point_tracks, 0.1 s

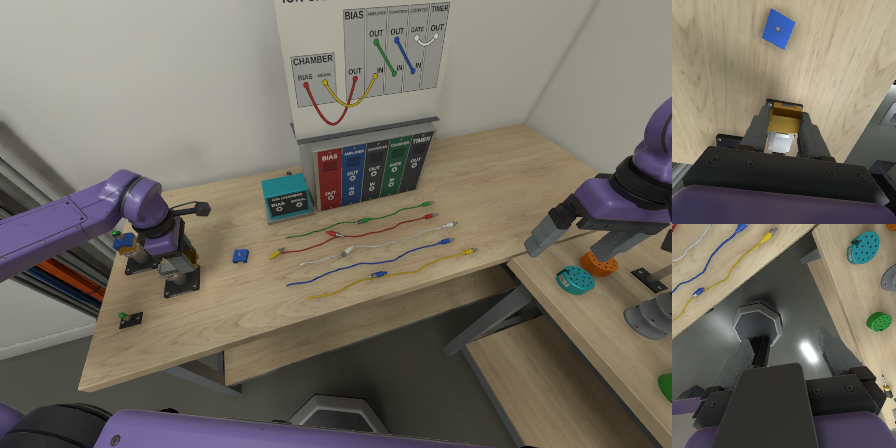R 367 39 401, 0 64 77, 100 6 -5, 94. L -354 84 604, 1 64 77, 30 74 -61, 40. Base. Camera 603, 0 -64 -77
0: (636.5, 191.8, 0.308)
1: (529.8, 245.1, 0.404)
2: (605.1, 249.9, 0.398)
10: (159.2, 226.7, 0.511)
11: (185.7, 268.7, 0.586)
12: (187.2, 248.2, 0.622)
base: (0.000, 0.000, 0.000)

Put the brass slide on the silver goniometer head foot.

0: (636.7, 191.9, 0.308)
1: (529.9, 245.2, 0.403)
2: (605.2, 250.0, 0.398)
10: (157.7, 226.8, 0.510)
11: (184.6, 267.0, 0.588)
12: (185.9, 249.9, 0.618)
